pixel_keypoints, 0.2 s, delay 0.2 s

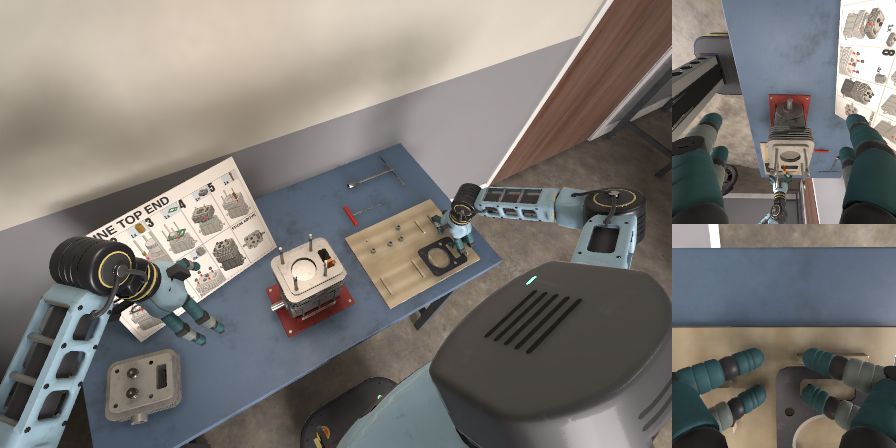R 353 44 1094, 7 47 88, 49 75 -44, 29, tips 19 -23 109, 19 22 108, -19 23 109, -19 -24 108. L -249 138 630, 22 40 89, -49 -75 45, 112, tips 19 67 131, 19 -66 131, -19 -66 131, -19 66 131. Base. Camera 923, 6 -54 -84

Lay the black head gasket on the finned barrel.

R620494502606509504617531501t500500500i500506505m500500500r500500500 L315589500350571498372660502i500500500m500500500r500500500 B500500500
